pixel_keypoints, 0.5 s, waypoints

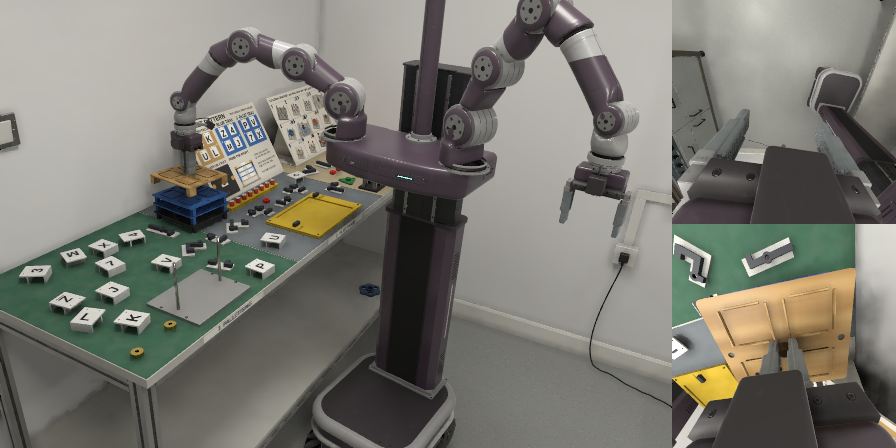R -470 -173 1821, -4 90 43, -82 -28 50, 14. L 533 -2 1201, -4 90 43, -81 -28 52, 94. Base. Camera 817, 4 -90 -43

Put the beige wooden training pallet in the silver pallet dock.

R350357457356414460351413457 L764417500723486500779509500 B500500500
